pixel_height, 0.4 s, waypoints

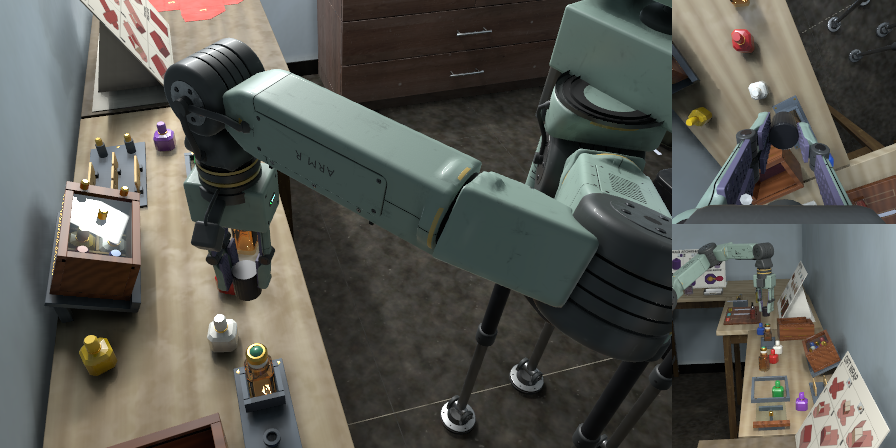R -106 502 448, 0 100 0, 98 0 -21, 32. Camera 699, 0 69 72, 100 0 0

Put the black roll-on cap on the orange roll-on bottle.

R249307181500443500494
